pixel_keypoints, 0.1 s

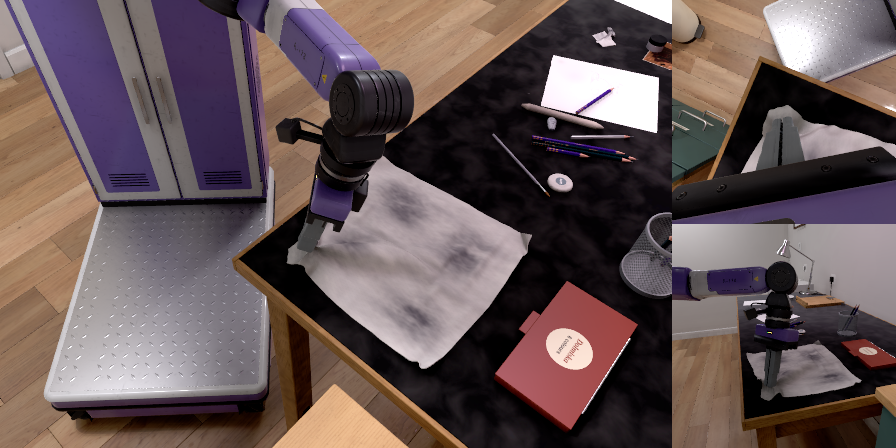R -42 24 823, -31 62 72, 10 -73 67, 1. Camera 1436, 1 -64 -77

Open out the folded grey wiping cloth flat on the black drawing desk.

R510438496475526490477507494
